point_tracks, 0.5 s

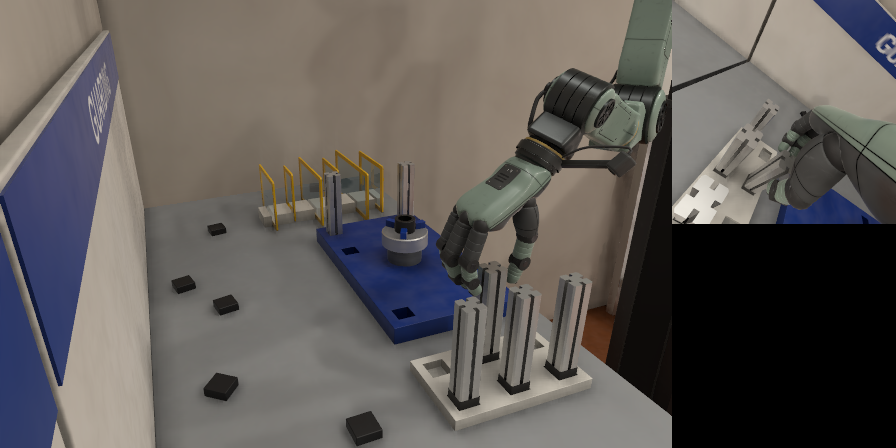R 219 75 744, 3 91 41, -94 16 -29, 46, tips 19 24 148, 28 89 150, 5 89 150, -16 89 146. Base. Camera 532, -4 -91 -41
0: (499.1, 196.4, 0.694)
1: (511.1, 271.6, 0.753)
2: (470.8, 280.7, 0.734)
3: (0.019, 0.024, 0.148)
4: (0.028, 0.089, 0.150)
5: (0.005, 0.089, 0.150)
6: (-0.016, 0.089, 0.146)
base: (0.000, 0.000, 0.000)

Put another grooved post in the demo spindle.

0: (499.3, 196.7, 0.694)
1: (506.3, 273.1, 0.750)
2: (475.9, 279.9, 0.736)
3: (0.019, 0.033, 0.148)
4: (0.028, 0.079, 0.150)
5: (0.005, 0.078, 0.150)
6: (-0.016, 0.078, 0.146)
